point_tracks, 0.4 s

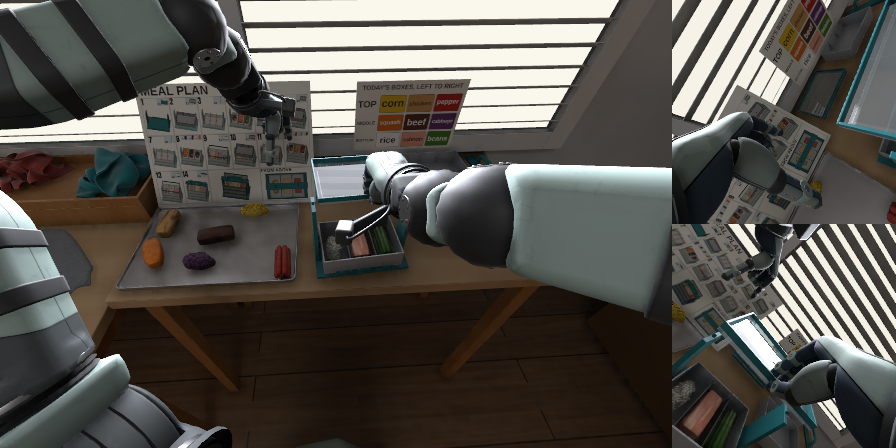R 59 -49 452, -6 31 95, -14 -94 30, 0, tips 12 32 104, 19 43 105, 5 44 104, -9 36 47. L -107 -148 537, -1 70 72, -26 69 -68, 56, tips 12 8 104, 12 -86 105, 5 -37 62, -8 -34 55. Base. Head 21 46. Camera 514, 0 -69 -72
0: (389.3, 151.3, 0.338)
1: (372.4, 198.4, 0.449)
2: (370.3, 187.1, 0.455)
3: (0.012, 0.032, 0.104)
4: (0.019, 0.043, 0.105)
5: (0.005, 0.044, 0.104)
6: (-0.009, 0.036, 0.047)
10: (269.3, 79.3, 0.451)
11: (271.2, 156.5, 0.511)
12: (286.8, 136.4, 0.563)
13: (0.012, 0.008, 0.104)
14: (0.012, -0.086, 0.105)
15: (0.005, -0.037, 0.062)
16: (-0.008, -0.034, 0.055)
base: (0.000, 0.000, 0.000)
head: (0.359, 0.800)

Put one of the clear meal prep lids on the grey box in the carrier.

0: (389.3, 159.1, 0.344)
1: (372.6, 203.5, 0.455)
2: (370.5, 192.3, 0.461)
3: (0.014, 0.044, 0.100)
4: (0.017, 0.035, 0.102)
5: (0.004, 0.036, 0.100)
10: (269.1, 79.3, 0.451)
11: (271.0, 156.5, 0.511)
12: (286.6, 136.4, 0.563)
13: (0.012, 0.007, 0.104)
14: (0.012, -0.086, 0.104)
head: (0.360, 0.800)
